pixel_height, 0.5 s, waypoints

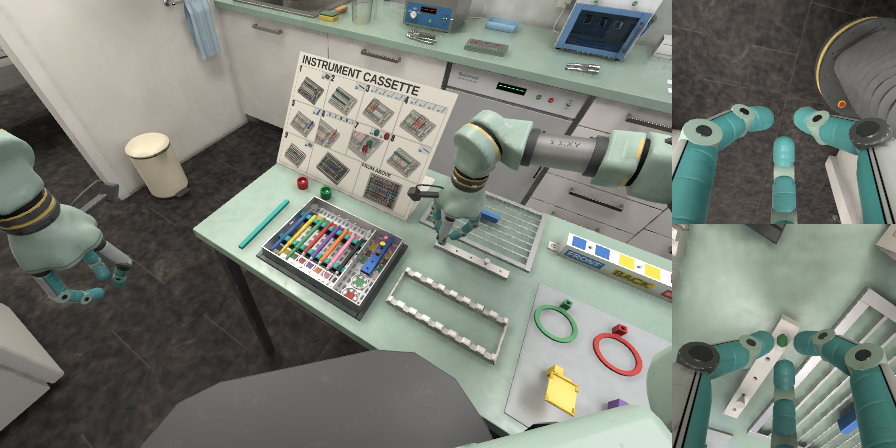R 242 523 428, 1 100 0, 56 0 83, 19, tips 0 -18 147, 15 9 147, -15 9 147. L -362 423 249, 0 100 0, 99 0 15, 20, tips 0 18 146, 16 -9 147, -15 -9 147. Base. Head -11 49. Camera 567, 0 75 66, 100 0 0

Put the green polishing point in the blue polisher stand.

R443239023t500500500i500500500m500500500 L104281144500500500501t500501501i499500500m500500500 B500500500
